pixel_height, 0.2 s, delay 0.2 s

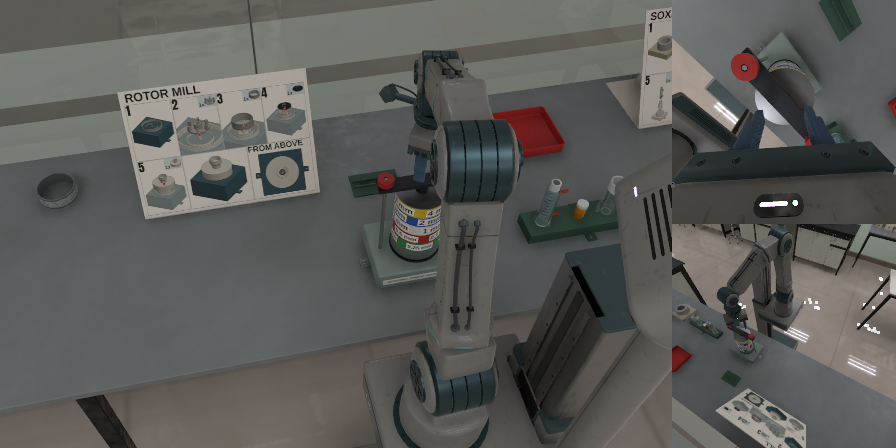R 171 940 897, 0 100 0, 39 0 92, 52. Base. Camera 1238, 0 78 62, 100 0 0

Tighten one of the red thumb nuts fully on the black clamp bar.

R402167298500433500500 B500500500
